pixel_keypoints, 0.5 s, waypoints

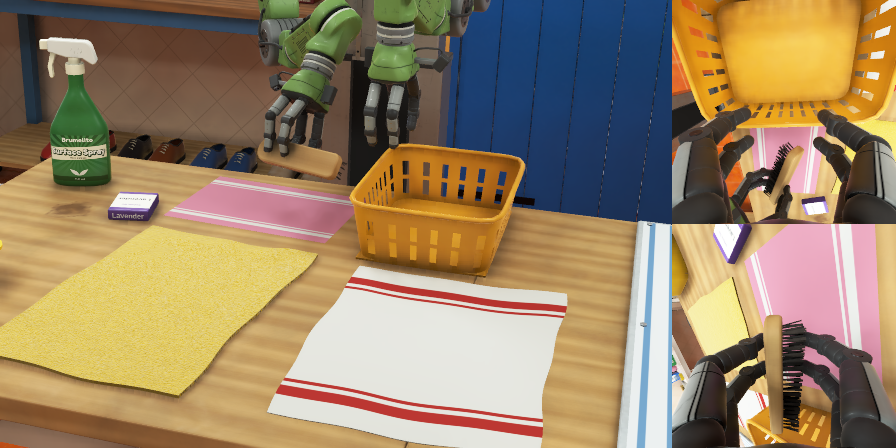R -90 -125 1852, -36 92 -14, 46 30 84, 33, tips 18 -24 146, 18 26 146, -18 25 146, -18 -25 146. L 93 -155 1740, -1 91 42, -37 39 -84, 74, tips 18 45 147, 18 -45 147, -18 -44 147, -18 45 147. Camera 685, 3 -93 -38

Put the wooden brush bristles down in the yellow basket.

R471321519444380496449403487t500525489i500462482m500463483r500537483 L549252502539370503556345501t500500500i500500500m500500500r500500500
